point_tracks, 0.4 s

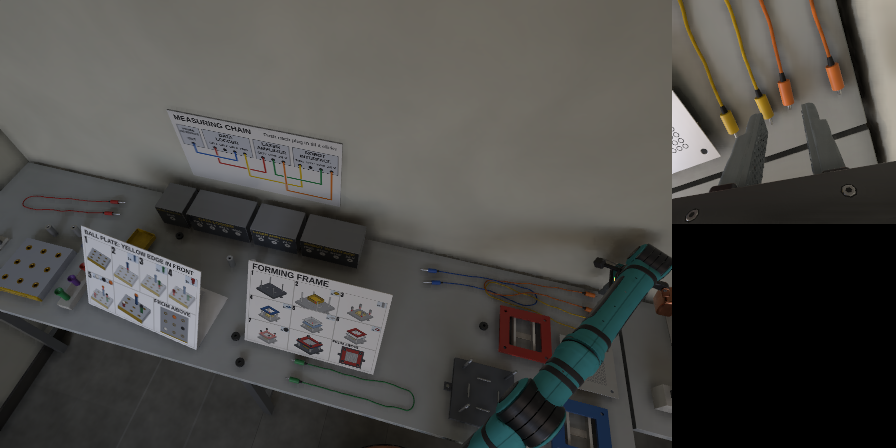R 852 234 1270, -2 57 82, 42 -74 53, 30. Base. Camera 1268, 1 -57 -82
0: (625.1, 279.2, 1.172)
1: (601.6, 303.0, 1.257)
2: (602.6, 289.8, 1.284)
base: (0.000, 0.000, 0.000)

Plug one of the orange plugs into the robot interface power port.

0: (623.2, 281.3, 1.183)
1: (599.9, 304.7, 1.268)
2: (601.2, 291.7, 1.294)
